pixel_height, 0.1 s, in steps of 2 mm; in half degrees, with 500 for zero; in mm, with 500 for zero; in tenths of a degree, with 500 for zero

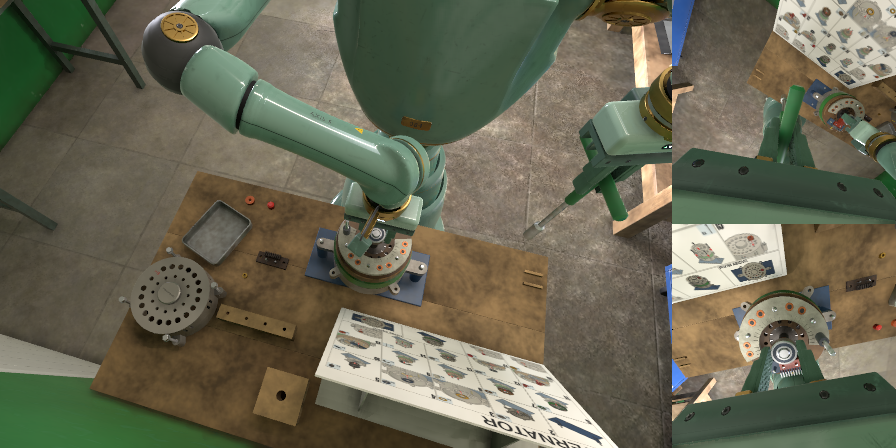R 74 621 262, 0 100 0, -96 0 26, 34. L 317 402 238, 0 100 0, -100 0 -7, 14. Base. Camera 1574, 0 91 41, 100 0 0

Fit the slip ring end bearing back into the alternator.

R375233474500500500492 L593181586500500500486 B500500500
